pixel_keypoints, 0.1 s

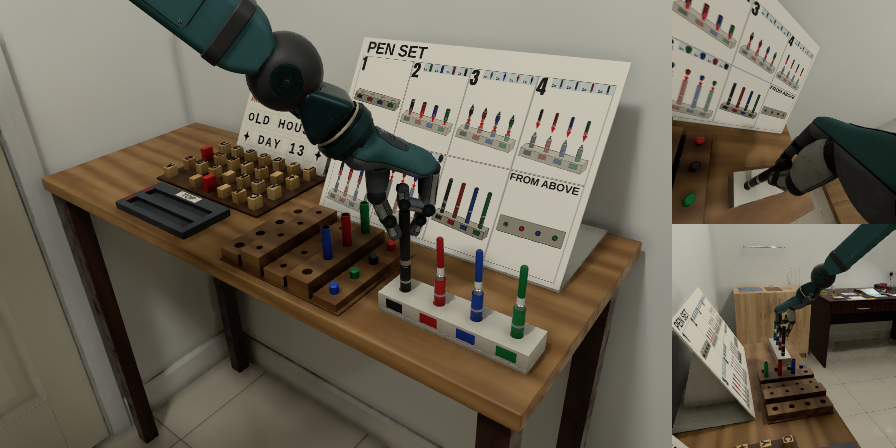R 83 4 675, 11 86 50, 99 -16 5, 1, tips 15 34 125, 16 57 125, 7 45 63. Camera 1257, -7 -87 -48

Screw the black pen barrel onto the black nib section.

R560354531561500514573495516t502515495i502488496m500500500
